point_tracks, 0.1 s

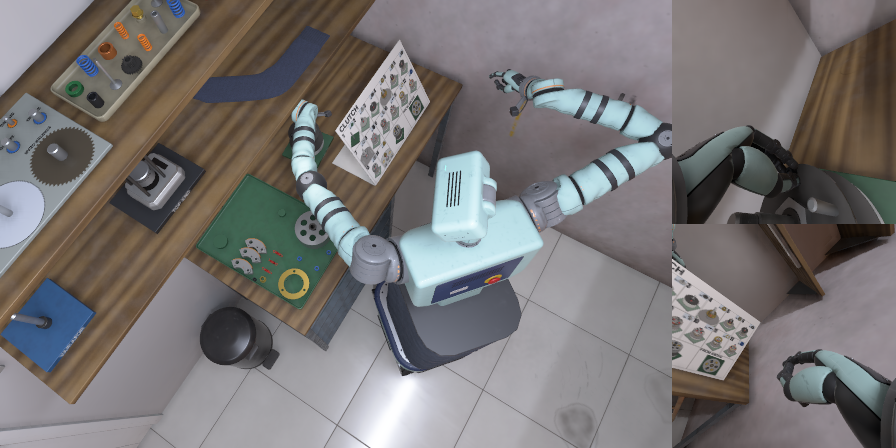R 501 -403 1377, -2 11 99, -40 -91 10, 0, tips 28 65 80, 24 92 102, 4 34 54. L -111 -383 1675, 9 34 93, 39 85 -35, 3, tips 13 -31 105, 20 -46 105, 4 -48 105. Base. Camera 2351, -8 -35 -93
0: (517.7, 71.4, 1.257)
1: (502.6, 92.0, 1.376)
2: (499.7, 86.2, 1.378)
3: (0.028, 0.065, 0.080)
4: (0.024, 0.092, 0.102)
5: (0.004, 0.034, 0.054)
10: (299.4, 98.8, 1.563)
11: (305.8, 120.9, 1.671)
12: (303.4, 116.0, 1.679)
13: (0.013, -0.031, 0.105)
14: (0.020, -0.046, 0.105)
15: (0.004, -0.048, 0.105)
base: (0.000, 0.000, 0.000)

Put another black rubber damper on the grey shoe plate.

0: (517.4, 71.3, 1.258)
1: (502.4, 91.9, 1.376)
2: (499.5, 86.1, 1.378)
3: (0.028, 0.065, 0.079)
4: (0.024, 0.091, 0.102)
10: (299.2, 99.0, 1.564)
11: (305.4, 120.7, 1.672)
12: (303.4, 116.5, 1.679)
13: (0.013, -0.033, 0.104)
14: (0.020, -0.045, 0.104)
15: (0.004, -0.046, 0.104)
